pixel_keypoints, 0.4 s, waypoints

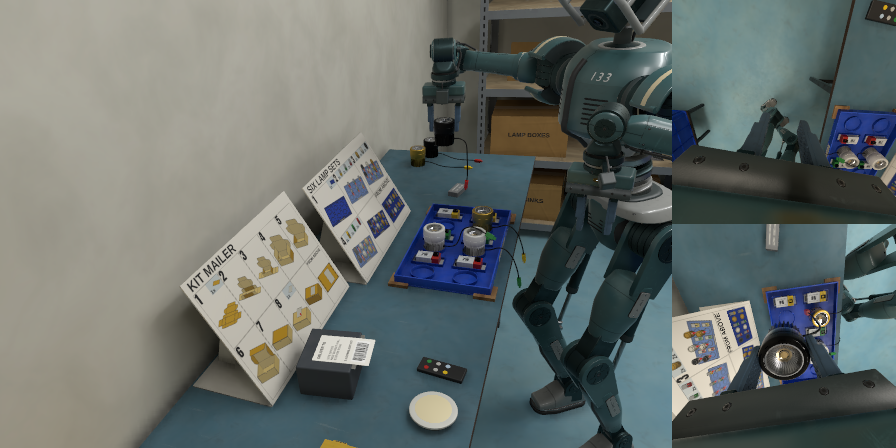R 303 -273 1512, 10 88 47, 95 5 -30, 58. L 505 3 1057, 10 88 47, -85 -17 50, 39. Base. Camera 1605, -10 -88 -47

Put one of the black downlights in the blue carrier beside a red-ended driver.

R615314394600383400629385397 L763416500 B500500500
